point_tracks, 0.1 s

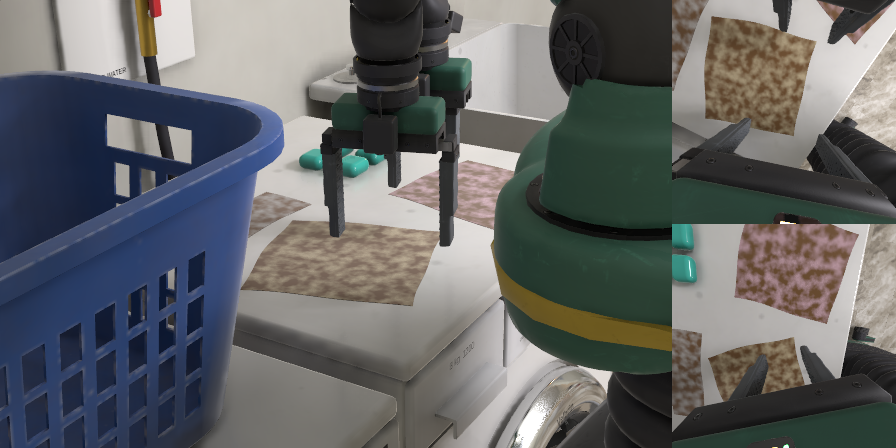R 104 -56 1326, 4 92 40, 96 8 -28, 56. L 60 4 1191, 4 92 40, 96 8 -28, 110. Camera 563, -4 -91 -40
0: (420.0, 79.8, 1.278)
1: (390.4, 174.1, 1.336)
2: (452.0, 178.4, 1.315)
10: (387.7, 121.1, 1.143)
11: (449.4, 231.7, 1.172)
12: (332.7, 222.0, 1.209)

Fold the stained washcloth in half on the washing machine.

0: (420.7, 82.2, 1.278)
1: (390.8, 176.1, 1.337)
2: (452.4, 180.8, 1.315)
10: (388.5, 124.6, 1.143)
11: (449.9, 234.9, 1.173)
12: (333.2, 225.0, 1.209)
